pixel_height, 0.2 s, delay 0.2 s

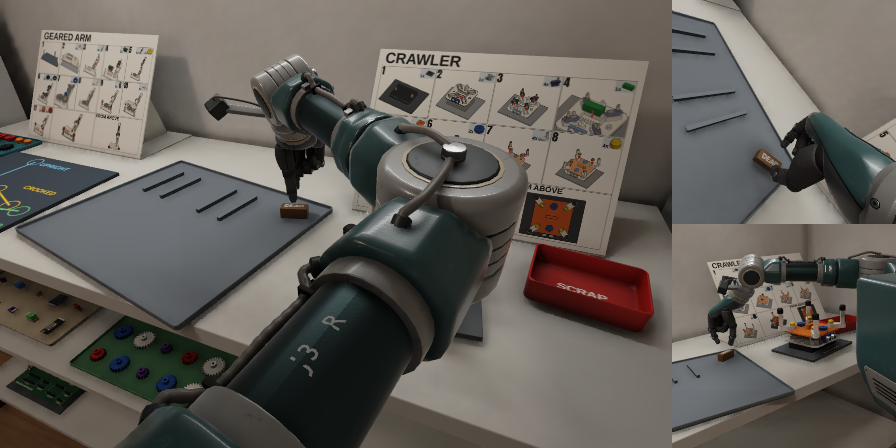R -78 318 636, 0 100 0, 3 0 100, 17, tips 15 24 124, 15 70 125, 6 43 74, -10 40 66, -21 39 59. Camera 377, -1 53 85, 100 1 0

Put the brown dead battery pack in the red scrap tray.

R294196043500510500499t500500500i500500500m500500500r500500500l500500500
